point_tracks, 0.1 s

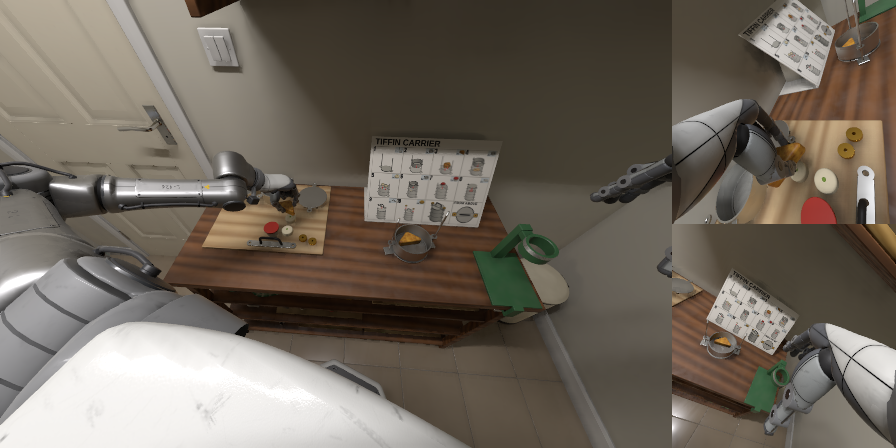R 402 3 303, 0 63 78, 18 -76 62, 104, tips 9 -10 133, 25 112 135, 7 113 135, -11 113 131. L -160 -59 754, 5 59 80, -79 52 -34, 14, tips 15 -30 134, 17 -72 135, 7 -48 68, -11 -46 60. Base. Head 25 51. Camera 660, 0 -63 -78
0: (764.6, 145.1, 0.210)
1: (666.1, 265.4, 0.264)
2: (606.4, 193.9, 0.341)
3: (0.009, -0.010, 0.133)
4: (0.025, 0.112, 0.135)
5: (0.007, 0.113, 0.135)
6: (-0.011, 0.113, 0.131)
10: (278.7, 178.5, 0.657)
11: (283.3, 207.8, 0.748)
12: (291.8, 202.9, 0.759)
13: (0.015, -0.030, 0.134)
14: (0.017, -0.072, 0.135)
15: (0.007, -0.048, 0.068)
16: (-0.011, -0.046, 0.060)
base: (0.000, 0.000, 0.000)
head: (0.440, 0.890)

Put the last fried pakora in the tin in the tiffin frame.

0: (765.0, 145.2, 0.209)
1: (666.2, 265.5, 0.264)
2: (606.5, 193.9, 0.341)
10: (295.5, 175.7, 0.634)
11: (300.0, 205.4, 0.727)
12: (306.0, 203.7, 0.730)
13: (0.016, -0.044, 0.131)
14: (0.018, -0.059, 0.131)
15: (0.007, -0.049, 0.068)
16: (-0.011, -0.047, 0.060)
